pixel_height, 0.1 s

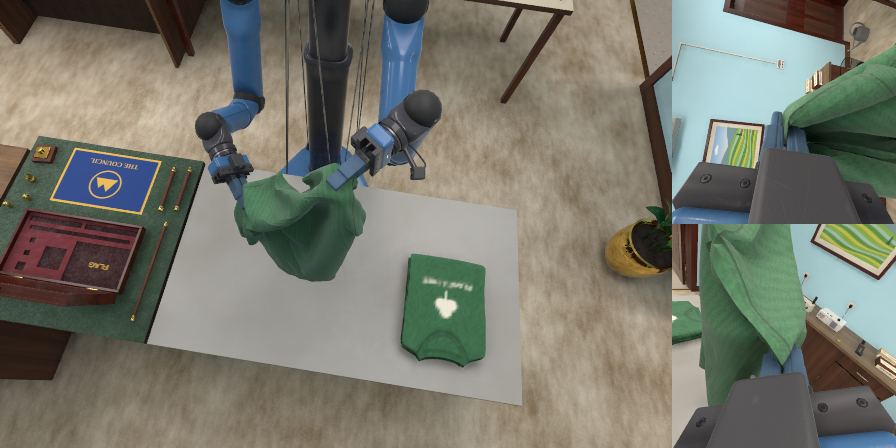R -183 884 421, 46 17 -87, -68 -56 -47, 7. L 26 639 346, -74 14 -66, 8 99 12, 7. Base. Camera 1396, 4 92 38, 100 -4 0

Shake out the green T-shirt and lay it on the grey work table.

R246201512500500500497 L335182758500500500499 B500500500
